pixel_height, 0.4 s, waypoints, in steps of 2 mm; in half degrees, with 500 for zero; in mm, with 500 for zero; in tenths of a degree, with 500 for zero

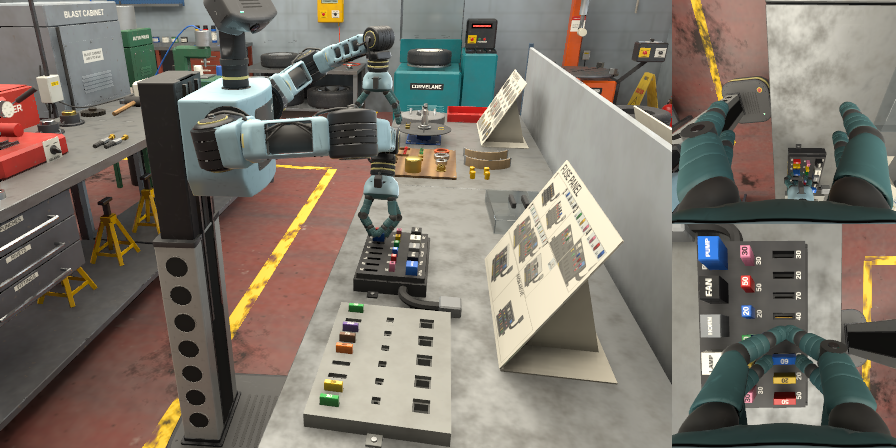R 96 532 1161, -9 90 -42, -98 -1 19, 0, tips 19 -3 130, 19 6 132, -19 19 130, -19 -19 130. L 116 345 1554, 0 100 0, 98 0 -19, 112, tips 19 66 131, 19 -66 131, -19 -66 131, -19 66 131. Base. Camera 1473, 0 40 92, 100 1 0

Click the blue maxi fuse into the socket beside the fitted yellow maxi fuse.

R377232468500500500500t500527481i500459464m500460475r500540474 L376117564 B500500500
